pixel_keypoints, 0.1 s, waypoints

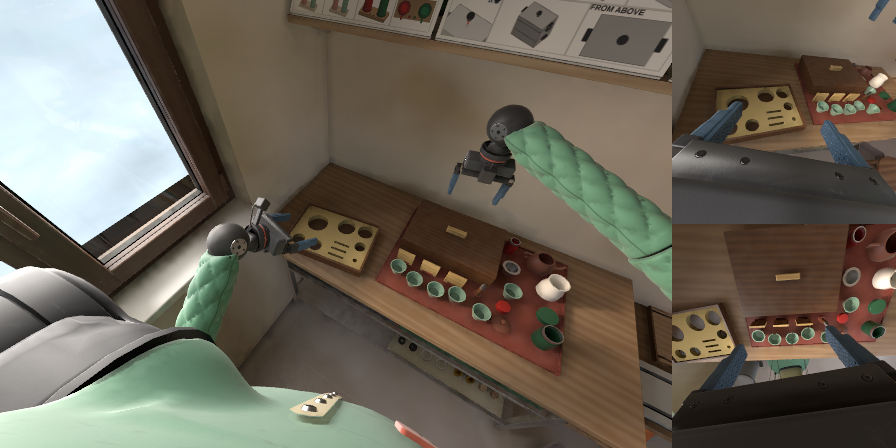R 384 -83 754, 0 64 77, 93 28 -24, 110. L -103 14 747, 63 -13 76, 68 56 -47, 110. Base. Head 21 50. Camera 868, 0 -64 -77

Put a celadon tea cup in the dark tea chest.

R653402500611446500659463500 L426516501477527501449487501 B496514591
